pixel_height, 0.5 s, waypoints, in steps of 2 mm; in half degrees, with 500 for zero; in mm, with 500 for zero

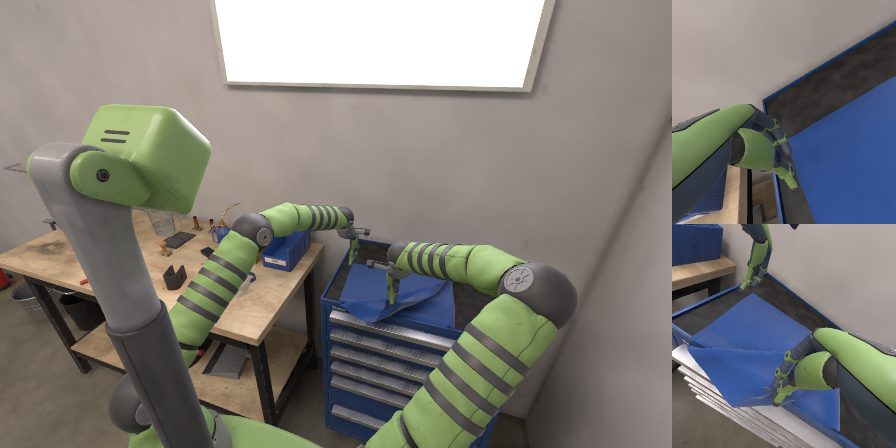R 178 702 779, -2 100 -7, 24 8 97, 0, tips 14 30 147, 23 44 144, 5 43 144. L 58 723 1031, -2 100 -7, -25 -8 -97, 33, tips 15 -17 147, 23 -65 143, 6 -65 144. Camera 1761, 0 48 88, 100 1 0

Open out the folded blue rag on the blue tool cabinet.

R391298529t504531496i495483491m500490494 L356265490500500500501t500500500i500501499m500500500
